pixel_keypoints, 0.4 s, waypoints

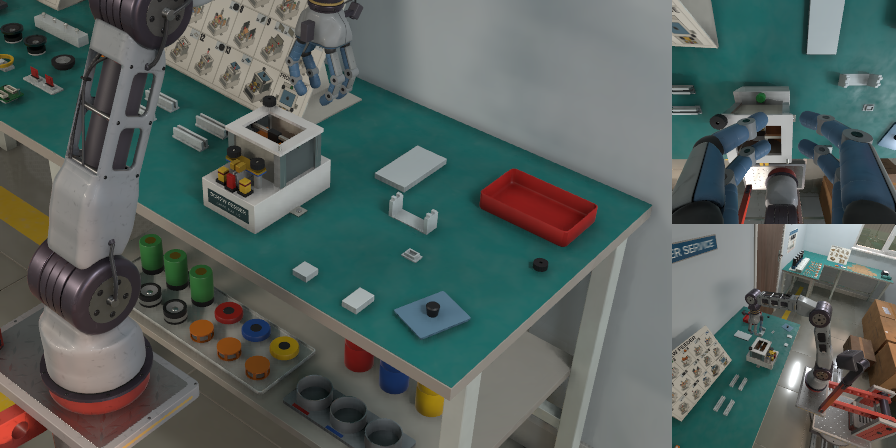R -27 -230 1815, -7 83 55, 77 39 -50, 34, tips 19 -25 146, 18 25 146, -18 24 146, -18 -24 146. Base. Camera 1100, 2 -80 -59

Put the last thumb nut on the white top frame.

R519210486498306481533314490t500500500i500500500m500500500r500500500 B500500500
